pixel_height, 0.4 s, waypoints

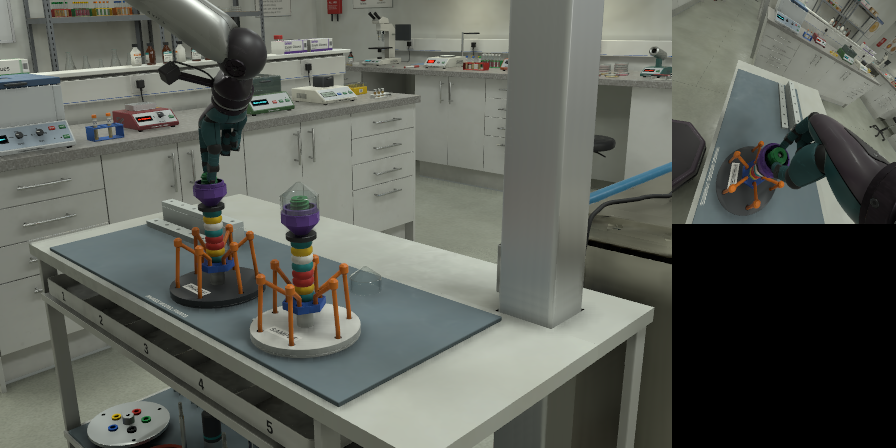R -224 260 1187, -14 99 -2, -34 -2 94, 13, tips 15 28 124, 15 66 125, 6 45 62, -10 43 56, -22 42 51. Base. Camera 486, -1 29 96, 100 3 0

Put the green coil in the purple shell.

R208169230498501500509t500492500i500508500m500500501r500500501l500500500 B500500500
